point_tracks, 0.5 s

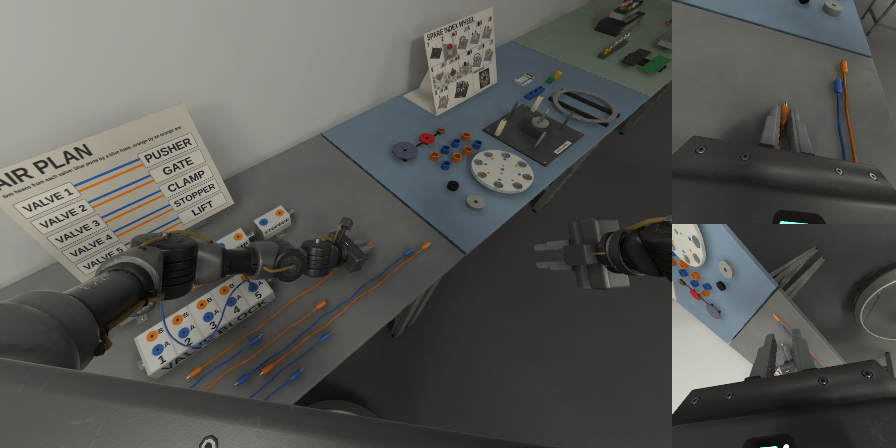R 399 61 584, -23 14 96, 6 99 -14, 22. L 85 63 869, 64 -8 77, 63 63 -46, 12. Base. Camera 753, 0 -59 -81
0: (612.4, 251.6, 0.469)
1: (541.7, 244.0, 0.587)
2: (545.0, 266.2, 0.581)
10: (338.5, 251.3, 0.777)
11: (368.7, 248.7, 0.862)
12: (361.1, 241.3, 0.876)
base: (0.000, 0.000, 0.000)

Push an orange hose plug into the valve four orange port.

10: (335.7, 246.0, 0.751)
11: (365.6, 242.5, 0.838)
12: (360.5, 237.8, 0.848)
